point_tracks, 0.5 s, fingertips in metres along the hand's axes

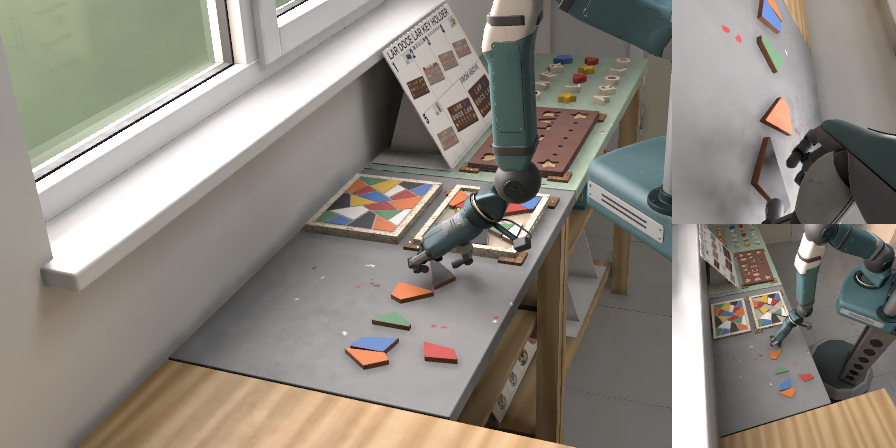R 184 81 1741, -3 59 81, -98 16 -15, 26, tips 16 19 106, 17 75 108, 6 44 74. Base. Camera 866, -8 -89 -44
0: (446.5, 228.9, 1.644)
1: (450.7, 266.3, 1.744)
2: (426.1, 270.5, 1.737)
3 thumb: (0.016, 0.019, 0.106)
4 index: (0.017, 0.075, 0.108)
5 middle: (0.006, 0.044, 0.074)
base: (0.000, 0.000, 0.000)

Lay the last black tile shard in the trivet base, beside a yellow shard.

0: (445.7, 234.2, 1.648)
1: (450.1, 271.1, 1.748)
2: (425.4, 275.3, 1.741)
4 index: (0.016, 0.075, 0.108)
